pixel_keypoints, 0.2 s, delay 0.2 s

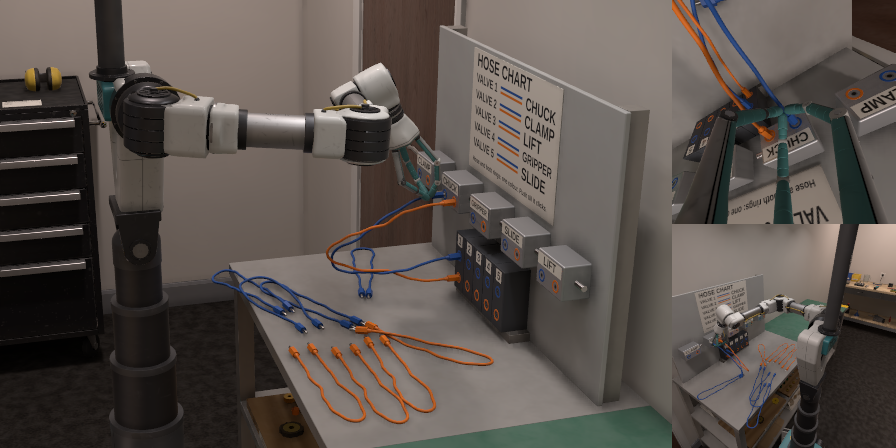R 210 -69 2520, 43 80 43, 60 -60 52, 3, tips 0 -9 199, 9 2 197, -5 0 198. Base. Camera 1025, 1 -94 -34

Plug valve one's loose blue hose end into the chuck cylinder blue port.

R572389500589459499597447501t500507498i481499493m520500493 B500500500
